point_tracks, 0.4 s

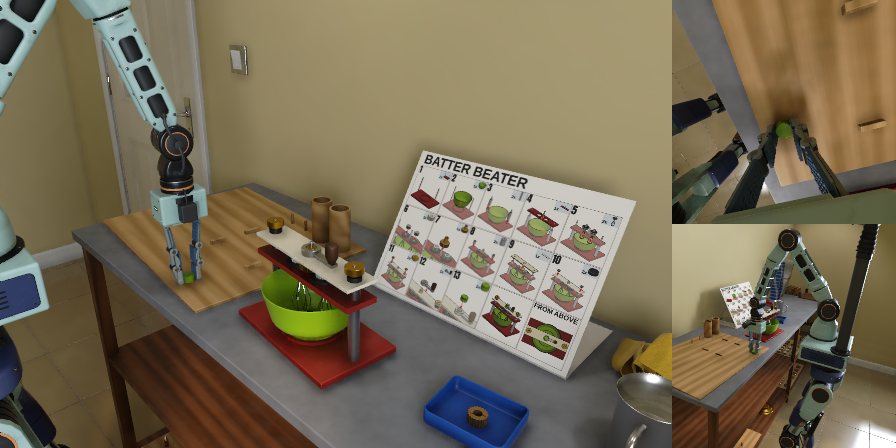R -313 99 1120, 0 92 39, 79 -23 56, 24. Base. Camera 559, 0 -92 -39
0: (180.1, 217.2, 1.073)
1: (176.2, 273.0, 1.108)
2: (196.3, 267.0, 1.132)
base: (0.000, 0.000, 0.000)

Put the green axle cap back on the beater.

0: (179.9, 215.9, 1.072)
1: (181.3, 270.2, 1.113)
2: (191.0, 267.3, 1.125)
